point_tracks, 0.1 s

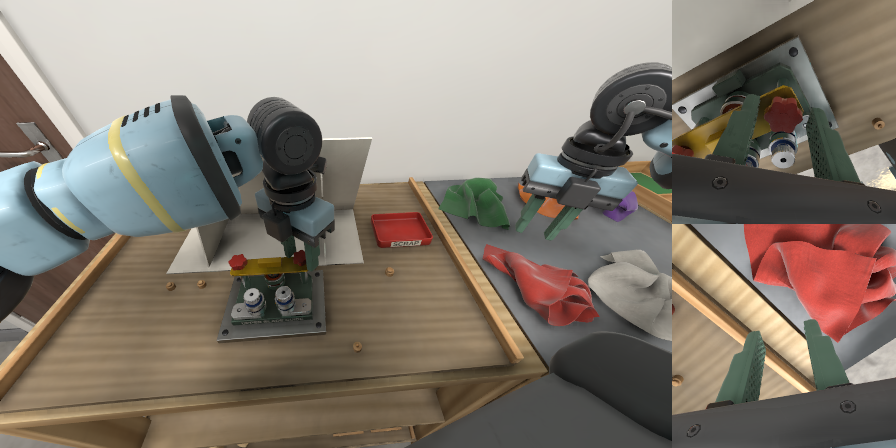R 354 7 425, 0 75 66, 90 29 -33, 34. L -60 55 413, 0 75 66, 81 38 -44, 41. Base. Camera 1289, 0 -75 -66
0: (581.9, 165.5, 0.345)
1: (517.8, 222.6, 0.433)
2: (553.7, 231.7, 0.416)
10: (291.9, 197.6, 0.334)
11: (313.8, 263.0, 0.400)
12: (287.4, 247.4, 0.427)
base: (0.000, 0.000, 0.000)

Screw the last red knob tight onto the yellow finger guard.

0: (581.9, 165.3, 0.345)
1: (517.8, 222.5, 0.433)
2: (553.6, 231.6, 0.416)
10: (291.6, 197.7, 0.334)
11: (317.4, 256.8, 0.410)
12: (283.0, 253.1, 0.417)
